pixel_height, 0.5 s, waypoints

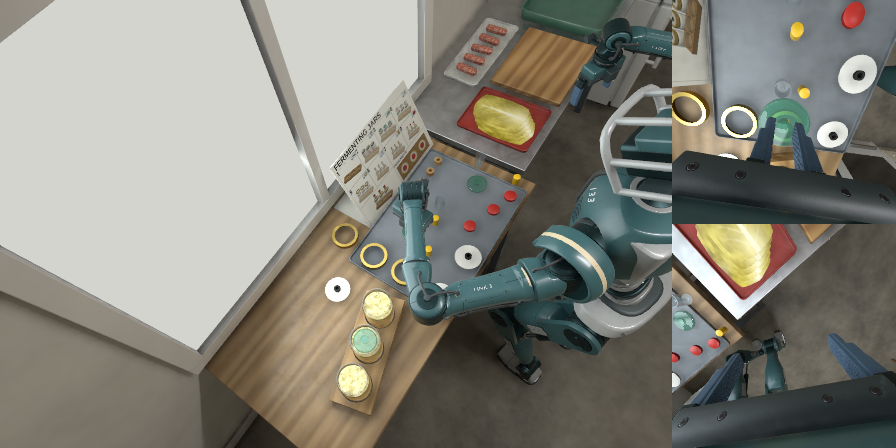R 595 1115 1004, 0 100 0, 88 0 47, 110. L 33 1225 641, 0 100 0, 76 0 -65, 23. Base. Camera 1400, -14 87 48, 99 16 0

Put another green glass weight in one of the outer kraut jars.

R590091285 L382281195499500500492 B500500500
